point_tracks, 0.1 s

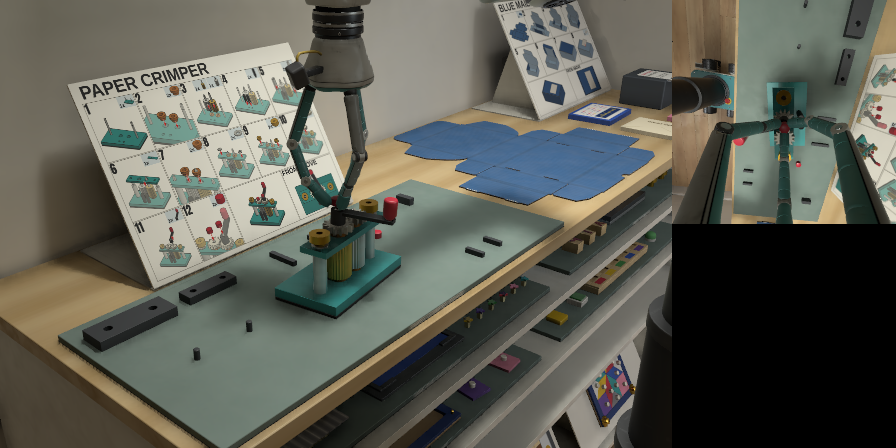R 2 -33 927, 0 92 39, -44 -35 83, 11, tips 0 -11 199, 11 6 199, -10 7 199. Base. Camera 485, -1 -92 -40
0: (336.7, 104.4, 0.880)
1: (341.9, 201.1, 0.914)
2: (331.1, 193.3, 0.940)
3: (0.000, -0.011, 0.199)
4: (0.011, 0.006, 0.199)
5: (-0.010, 0.007, 0.199)
base: (0.000, 0.000, 0.000)

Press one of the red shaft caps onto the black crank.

0: (336.7, 105.9, 0.881)
1: (339.9, 200.9, 0.920)
2: (333.0, 195.9, 0.936)
3: (0.000, -0.006, 0.197)
4: (0.002, 0.003, 0.196)
5: (0.000, 0.001, 0.195)
